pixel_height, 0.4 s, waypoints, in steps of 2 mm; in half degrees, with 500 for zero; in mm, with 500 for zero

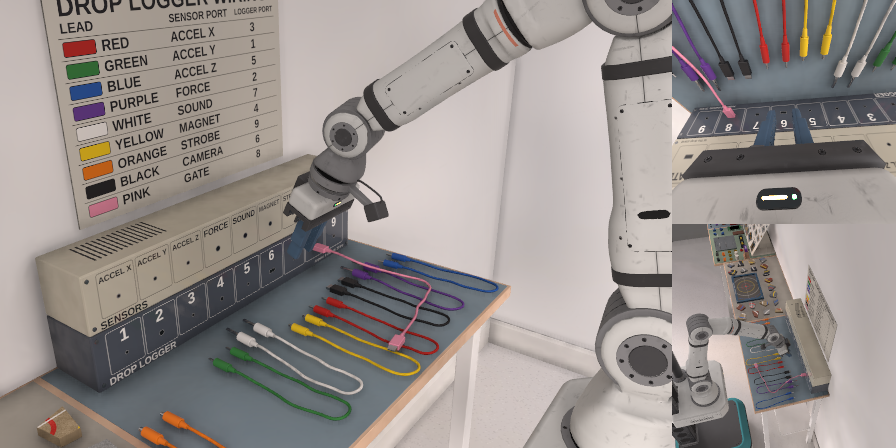R -53 418 903, -35 90 26, -58 0 -81, 23. Camera 1340, 0 39 92, 100 0 0

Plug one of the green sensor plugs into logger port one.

R242314442499500499500
